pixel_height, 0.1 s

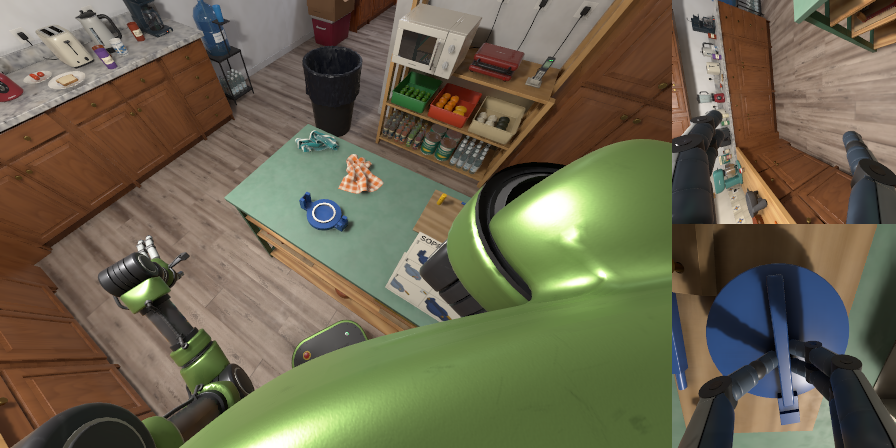R 633 857 459, -4 100 -9, -36 -10 -93, 8, tips 0 -13 144, 12 11 146, -12 11 146. L -547 669 256, -53 57 62, 37 82 -44, 126, tips 0 75 145, 12 -74 147, -12 -74 147. Base. Camera 944, 0 87 50, 100 0 0

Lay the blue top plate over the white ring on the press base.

R476219119500469502492t500526486i500477489m500477489 L162258275500500500500i500500500m500500500 B500500500
